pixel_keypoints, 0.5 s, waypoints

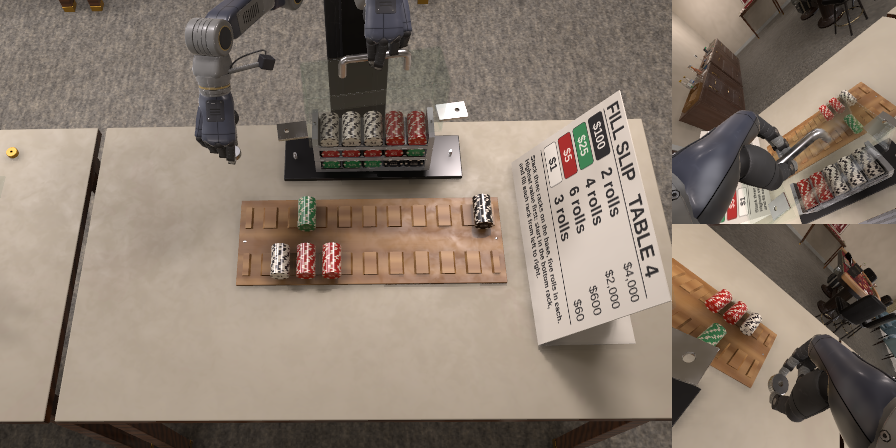R -208 -147 1332, 3 43 90, 0 90 -43, 14, tips 15 26 124, 16 65 125, 7 45 63, -10 43 56, -22 42 51. L 72 -299 1181, 3 44 90, 0 -90 44, 5, tips 18 -36 124, 20 -56 125, 9 -56 124, -10 -43 56, -22 -42 51. Base. Camera 1303, -3 -43 -90

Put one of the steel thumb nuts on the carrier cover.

R386332501396377499396390504t501514496i501487496m500500500r501499501l501499500 L540179512538245510538258512t503466483i501519491m496514492r500500500l501501501 B500500500
